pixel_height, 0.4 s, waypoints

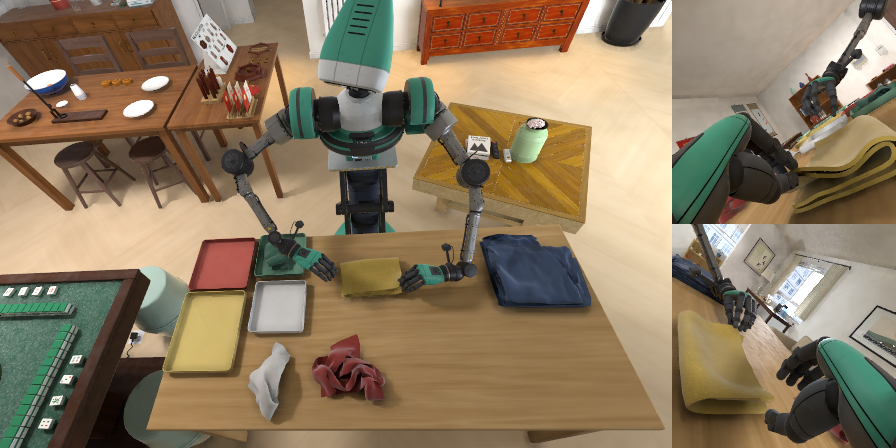R -123 1022 577, 51 81 -30, 70 -59 -41, 37, tips 15 21 124, 21 72 125, 4 73 126, -13 73 122, -28 75 109. L 139 1054 543, -80 59 -14, 58 81 10, 0, tips 15 -36 125, 22 -51 126, 5 -49 127, -12 -47 121, -28 -49 109. Base. Camera 1108, -7 79 61, 100 9 0

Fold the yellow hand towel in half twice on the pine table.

R328271085500499500500t500500500i500500500m500501501r500500500l500499500 L401282054t501481493i498511496m500505497r500500500l500500500 B500500500
